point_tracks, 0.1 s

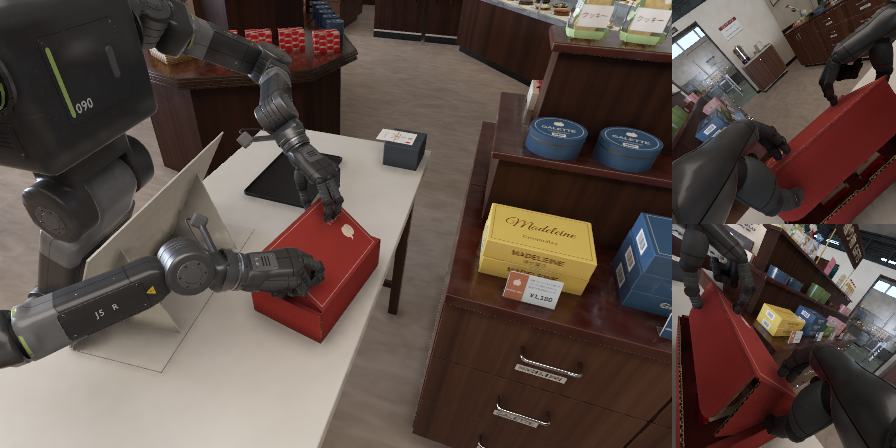R -71 110 758, 29 54 79, 90 -43 -3, 51, tips 15 14 125, 24 79 125, 6 80 125, -10 40 66, -21 39 59. L -36 -27 873, 12 89 45, -72 -23 66, 45, tips 16 -17 125, 24 -77 125, 6 -77 125, -9 -40 63, -21 -39 57. Base. Camera 1470, 1 -78 -62
0: (268.8, 251.1, 0.663)
1: (278.7, 291.7, 0.759)
2: (313.3, 275.1, 0.757)
3: (0.015, 0.014, 0.125)
4: (0.024, 0.079, 0.125)
5: (0.006, 0.080, 0.125)
6: (-0.010, 0.040, 0.066)
7: (-0.021, 0.039, 0.059)
10: (309.7, 155.5, 0.819)
11: (307.6, 207.0, 0.894)
12: (329.0, 213.6, 0.851)
13: (0.016, -0.017, 0.125)
14: (0.024, -0.077, 0.125)
15: (0.006, -0.077, 0.125)
16: (-0.009, -0.040, 0.063)
17: (-0.021, -0.039, 0.057)
base: (0.000, 0.000, 0.000)

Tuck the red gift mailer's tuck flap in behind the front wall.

0: (269.1, 251.7, 0.664)
1: (278.8, 292.1, 0.759)
2: (313.0, 275.8, 0.758)
4: (0.023, 0.078, 0.125)
6: (-0.010, 0.040, 0.065)
7: (-0.021, 0.039, 0.060)
10: (309.8, 156.0, 0.820)
11: (310.0, 208.1, 0.890)
12: (326.5, 213.2, 0.857)
13: (0.015, -0.023, 0.125)
14: (0.023, -0.073, 0.125)
15: (0.006, -0.075, 0.125)
16: (-0.010, -0.040, 0.063)
